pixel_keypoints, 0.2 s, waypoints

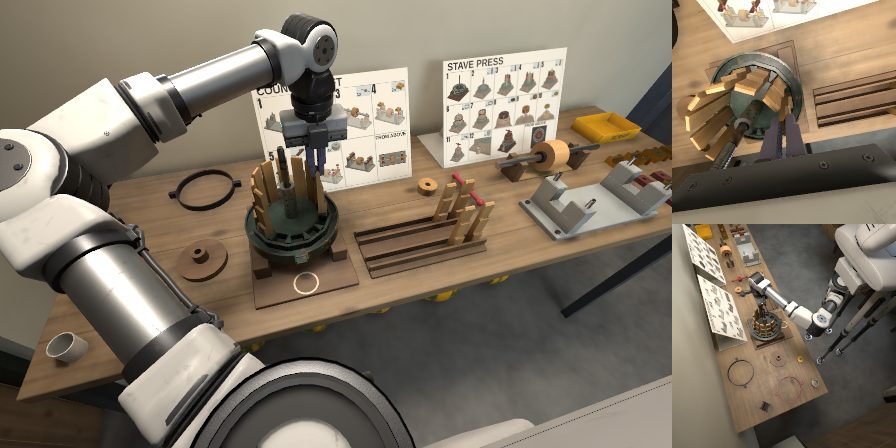R -40 -111 577, 0 65 76, 97 -19 17, 7. Base. Camera 1417, 0 -65 -76

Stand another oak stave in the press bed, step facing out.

R476338509475421509484419507 B500500500
